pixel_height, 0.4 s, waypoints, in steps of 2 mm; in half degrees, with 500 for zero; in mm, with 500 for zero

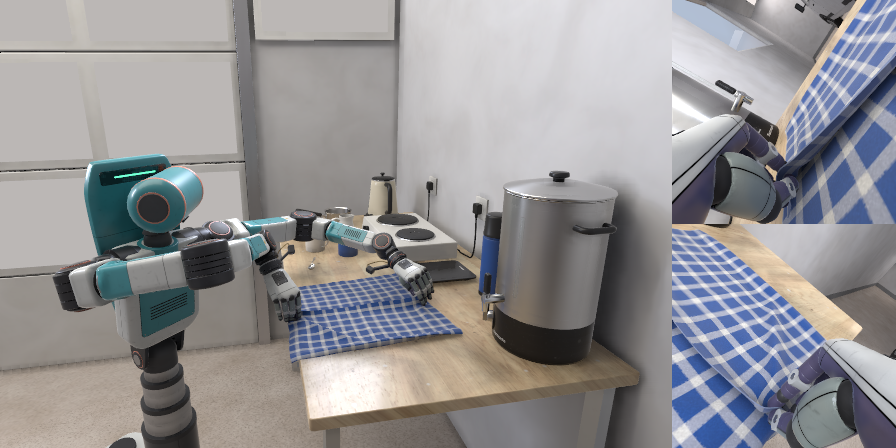R -127 577 1091, 14 99 9, 52 0 -85, 0, tips 16 45 121, 23 54 121, 2 48 123, -12 47 119, -28 50 106. L 249 586 1181, 44 85 -29, -24 42 87, 0, tips 19 -52 119, 21 -63 123, 4 -45 121, -13 -50 120, -28 -53 107. Camera 1478, -1 28 96, 100 2 0

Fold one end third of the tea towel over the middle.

R296314450500500500501t505531480i496481491m503490495l500500500 L423301445500500500501t502475484i499518494m501507496r500500500l500500500
